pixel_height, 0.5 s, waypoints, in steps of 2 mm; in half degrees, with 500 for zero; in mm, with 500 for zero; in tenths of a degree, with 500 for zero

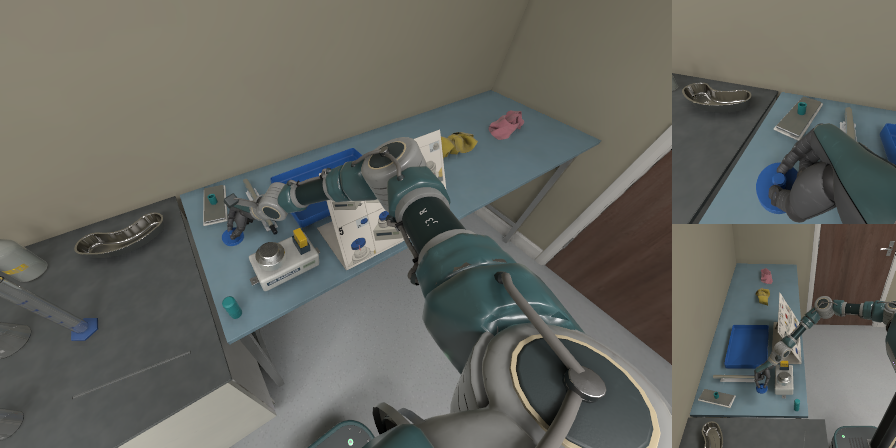R -301 614 494, -50 82 -28, -51 -1 86, 6, tips 15 30 124, 16 59 125, 6 44 65, -10 42 58, -22 41 52. Base. Camera 1533, 0 76 65, 100 0 0

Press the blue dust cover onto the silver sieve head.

R232225477499513500494t501506498i500495498m500500501r500500501l500499501 B500500500
